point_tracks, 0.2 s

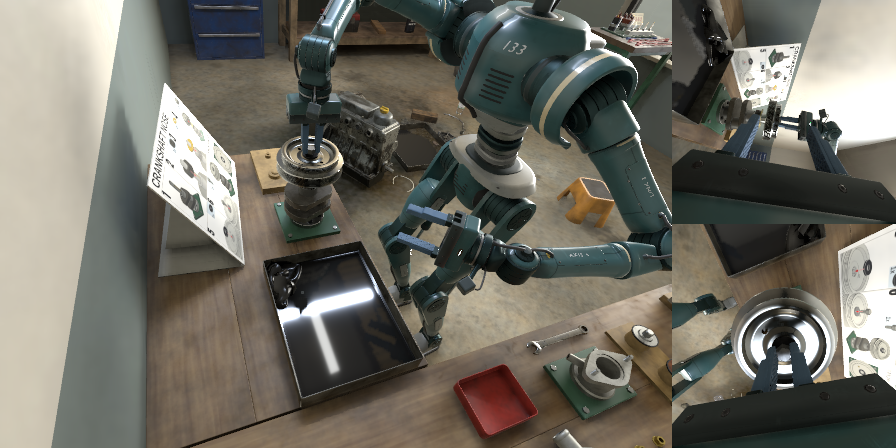R -58 -179 831, -10 71 70, -96 10 -25, 18. L 142 2 701, -91 -35 21, 12 -73 -68, 66. Base. Camera 699, 11 -71 -70
0: (313.2, 96.8, 0.748)
1: (318.0, 145.7, 0.836)
2: (302.1, 146.4, 0.827)
10: (467.9, 245.8, 0.676)
11: (413.3, 207.2, 0.672)
12: (401.9, 239.0, 0.730)
base: (0.000, 0.000, 0.000)

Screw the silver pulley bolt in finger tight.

0: (313.2, 96.5, 0.749)
1: (320.6, 146.3, 0.835)
2: (299.3, 145.2, 0.829)
10: (467.8, 245.7, 0.676)
11: (413.2, 207.1, 0.672)
12: (401.8, 238.9, 0.730)
